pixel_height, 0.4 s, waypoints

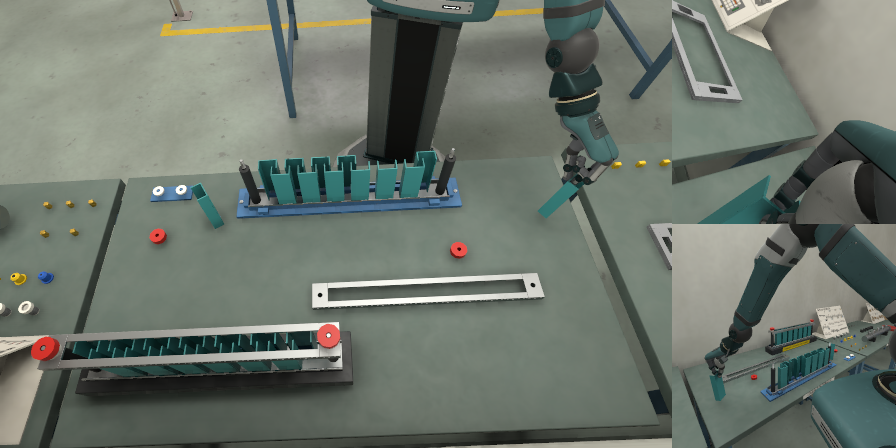R 433 621 454, -4 99 -11, 52 -7 -85, 0, tips 15 38 124, 17 52 126, 6 44 70. Base. Camera 773, -4 86 50, 100 4 0

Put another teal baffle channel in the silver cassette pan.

R599143247500500500501t501505499i501495498m500500500 B500500500
